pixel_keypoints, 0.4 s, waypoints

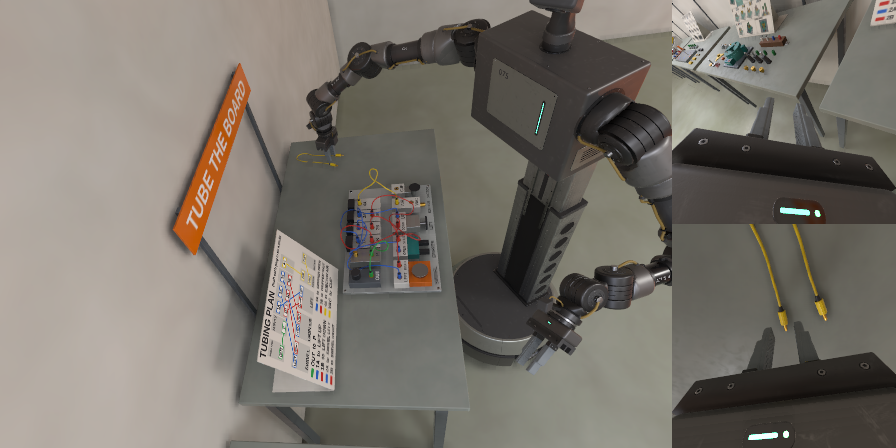R -22 -299 1755, 18 62 77, 43 -75 50, 28. L 445 325 935, -58 81 7, -17 -20 96, 28. Base. Camera 2083, -18 -61 -77

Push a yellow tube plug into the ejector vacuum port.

R491377521494414521499403520 L721646500
